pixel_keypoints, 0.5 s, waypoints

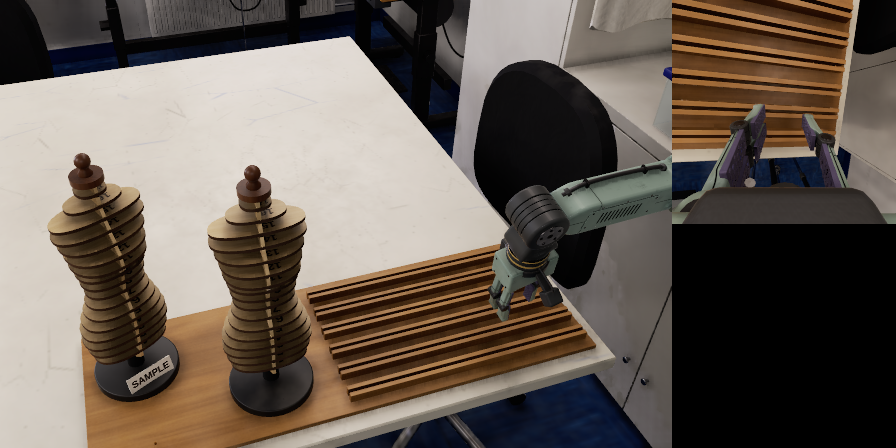R 304 127 1203, 8 56 83, 91 -38 17, 47. Base. Camera 950, 0 -78 -62

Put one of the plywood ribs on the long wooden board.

R620653449602663473615641467 B500500500
